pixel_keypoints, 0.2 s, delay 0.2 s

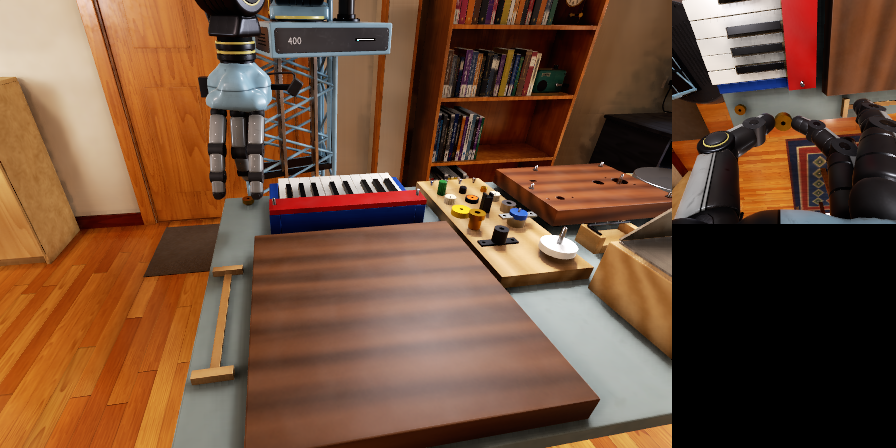R -159 -107 652, -1 86 51, 1 51 -86, 21, tips 0 -24 175, 30 98 175, 0 20 177, -30 97 175. Camera 337, 1 -86 -51

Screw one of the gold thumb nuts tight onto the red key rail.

R417315471424415463426423484t500508497i500498501m500487496r500497501
